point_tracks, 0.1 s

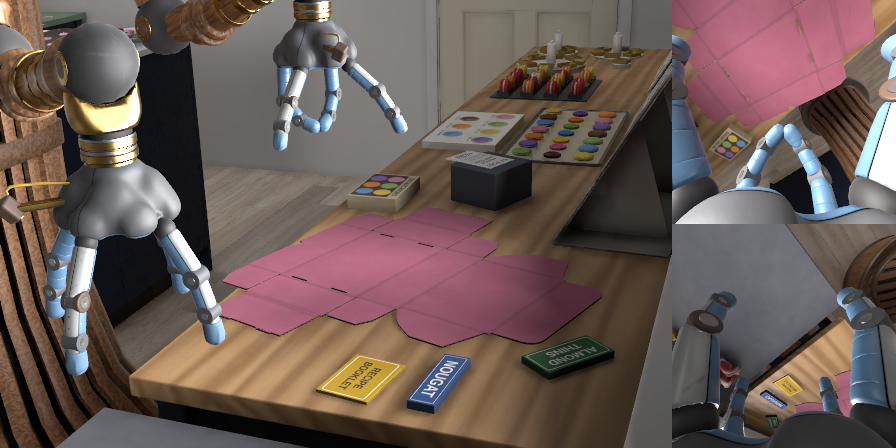R -228 102 1073, 5 94 34, 39 -33 86, 183, tips 0 -98 184, 105 0 181, 0 105 181, -105 0 181. L -28 -154 1575, 5 94 34, -39 33 -86, 128, tips 0 142 158, 140 0 160, 4 -6 165, -6 5 164. Base. Camera 1411, -5 -94 -34
0: (116.7, 212.7, 1.032)
1: (73.1, 355.1, 0.986)
2: (178.6, 279.2, 1.160)
3: (0.000, -0.098, 0.184)
4: (0.105, 0.000, 0.181)
5: (0.000, 0.105, 0.181)
6: (-0.105, 0.000, 0.181)
10: (314.1, 56.0, 1.534)
11: (298.9, 140.8, 1.512)
12: (335.8, 118.3, 1.639)
13: (0.000, 0.142, 0.158)
14: (0.140, 0.000, 0.160)
15: (0.004, -0.006, 0.165)
16: (-0.006, 0.005, 0.164)
base: (0.000, 0.000, 0.000)

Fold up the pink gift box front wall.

0: (116.9, 212.6, 1.032)
1: (115.1, 324.9, 1.048)
2: (144.7, 303.6, 1.097)
3: (0.000, 0.008, 0.175)
4: (0.038, 0.005, 0.190)
5: (-0.001, 0.038, 0.190)
6: (-0.038, 0.003, 0.190)
10: (314.1, 56.0, 1.534)
11: (301.2, 139.4, 1.519)
12: (333.8, 119.5, 1.631)
14: (0.140, 0.000, 0.161)
15: (0.000, 0.007, 0.153)
16: (0.007, 0.000, 0.152)
